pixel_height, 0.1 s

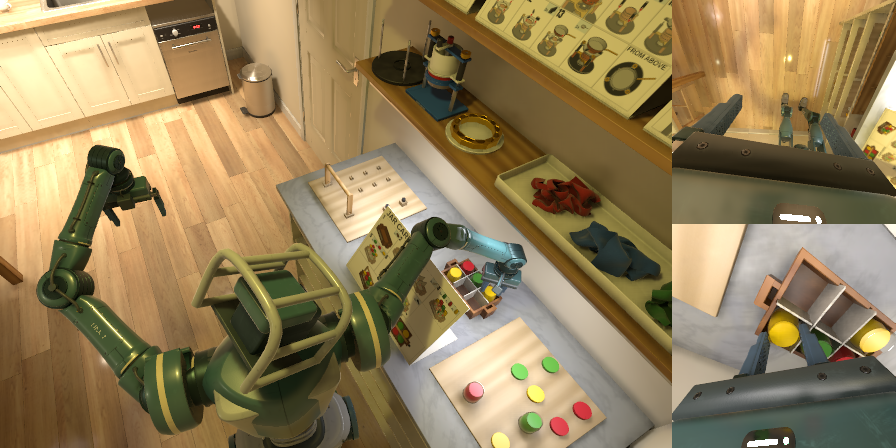R 541 1197 658, 0 100 0, -95 0 30, 42. L -526 857 692, 0 100 0, 95 0 31, 110. Base. Camera 1274, 1 79 62, 100 -1 0

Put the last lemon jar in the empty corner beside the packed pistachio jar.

R490289077500500500514 L139215418 B500500500
